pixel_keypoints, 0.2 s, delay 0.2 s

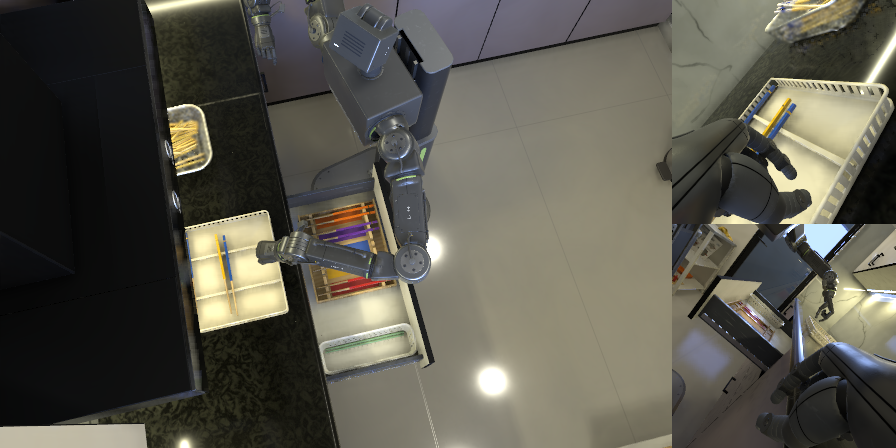R -215 -558 1920, 8 63 78, 18 76 -63, 1, tips 19 27 105, 18 52 106, 4 29 64, -7 28 54, -17 30 50. L -190 86 1644, -1 29 96, 99 15 -4, 1, tips 19 -27 105, 18 -53 105, 5 -29 64, -8 -28 55, -17 -30 49. Base. Camera 1847, -1 -33 -94

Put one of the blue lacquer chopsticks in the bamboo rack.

R430207500436253498436256502t500500500i500500500m500500500r500500500l501500500 L391540498402555498395557497t500500500i500500500m500500500r499500500l500500500 B500500500
